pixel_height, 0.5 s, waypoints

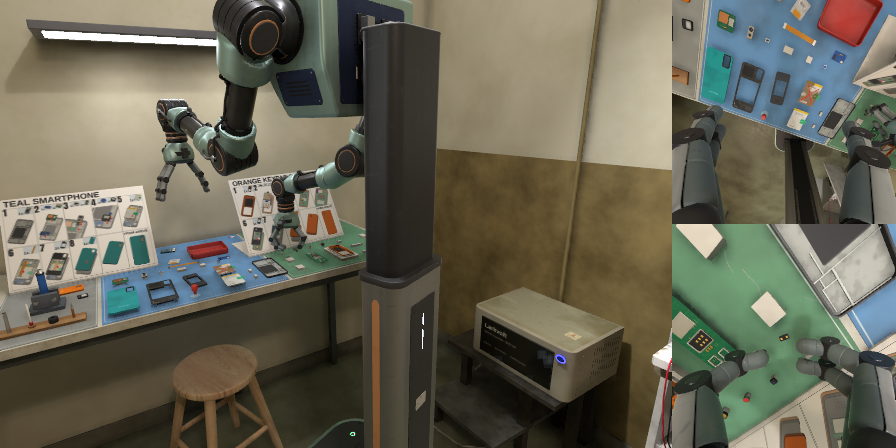R -187 485 1378, 0 100 0, -99 0 12, 26, tips 0 -24 129, 12 19 130, -12 19 131. L -466 225 1198, 0 100 0, 66 0 75, 126, tips 0 75 145, 12 -74 147, -12 -74 147. Base. Camera 511, -1 27 96, 100 3 0

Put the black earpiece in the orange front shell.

R288250023500500500497t500504500i500500500m500500500 L183191286500500500500 B500500500
